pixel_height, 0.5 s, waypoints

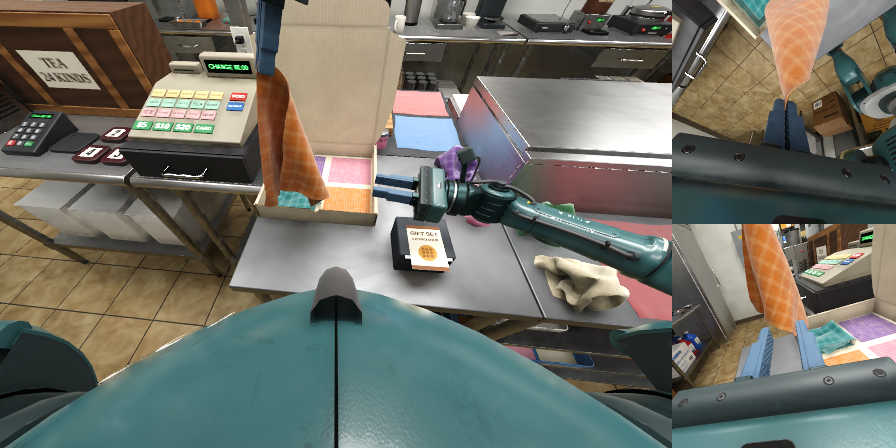R 89 310 340, -97 0 24, 24 1 97, 28. L -98 107 366, -30 94 -16, 48 0 -88, 2. Base. Head 0 52. Camera 496, 0 79 62, 100 0 0

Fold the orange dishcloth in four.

R379184187500500499500 L260068385500467500499 B500500500 E499500
